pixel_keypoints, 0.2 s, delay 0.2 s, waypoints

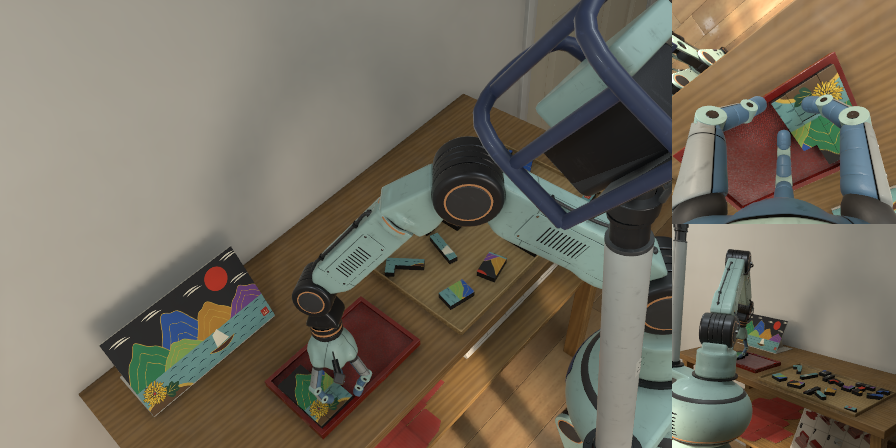R 11 319 1319, 18 82 55, -92 -5 38, 47, tips 0 -31 147, 27 16 146, -28 16 147. Base. Camera 1221, -13 -68 -73

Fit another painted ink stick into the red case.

R494672499523743498488734499t500499500i501500501m500500500 B500500500
